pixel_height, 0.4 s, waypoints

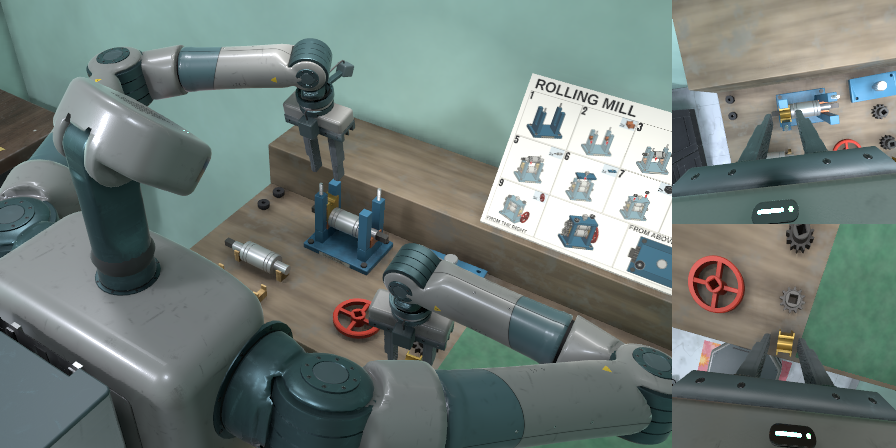R 139 973 794, 7 99 15, 91 0 -42, 51. L -7 824 1169, 12 98 18, 83 0 -55, 43. Base. Camera 1008, 1 64 77, 100 -1 0

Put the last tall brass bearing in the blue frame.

R409364035500500500449 L327168184 B500500500
